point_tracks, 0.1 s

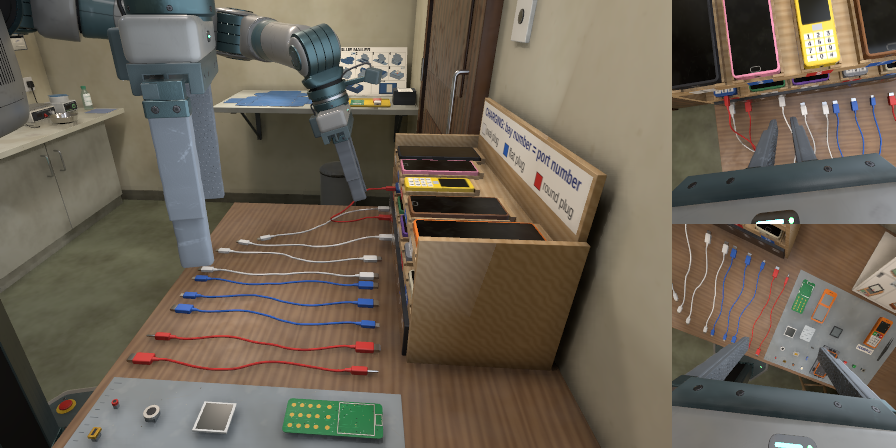R -123 -10 382, 0 89 45, 18 44 -88, 128. L 43 -64 779, 30 86 41, -8 45 -89, 24. Camera 416, 0 -89 -45
0: (182.1, 78.5, 0.328)
1: (210.8, 184.5, 0.447)
2: (194.1, 252.8, 0.317)
10: (339.0, 129.7, 0.730)
11: (357.3, 193.9, 0.759)
12: (358.0, 185.2, 0.799)

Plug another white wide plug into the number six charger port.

0: (181.8, 78.6, 0.328)
1: (210.7, 184.7, 0.447)
2: (194.0, 253.0, 0.317)
10: (331.9, 154.0, 0.695)
11: (354.6, 219.4, 0.723)
12: (355.6, 209.0, 0.762)
